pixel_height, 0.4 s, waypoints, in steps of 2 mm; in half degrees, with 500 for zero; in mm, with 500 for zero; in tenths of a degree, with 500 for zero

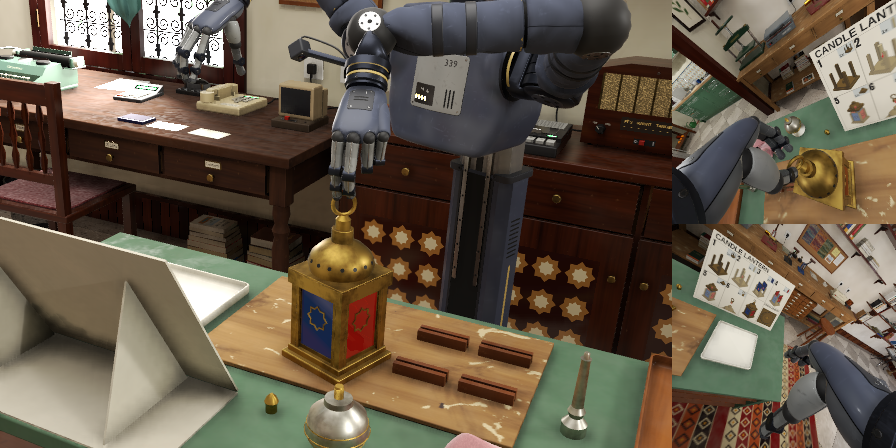R -209 278 1436, 0 100 0, -69 0 -72, 96, tips 15 -12 123, 21 106 124, 4 106 125, -13 107 122, -28 104 102. L 29 348 1022, 0 100 -1, 13 1 99, 20, tips 16 -27 125, 24 -65 126, 6 -61 125, -10 -43 57, -22 -41 51. Base. Camera 1433, 2 37 93, 100 -4 0

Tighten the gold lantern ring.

R215072577 L365147567500499500521t500508500i499490499m500487501r500502508l501502507 B500500500
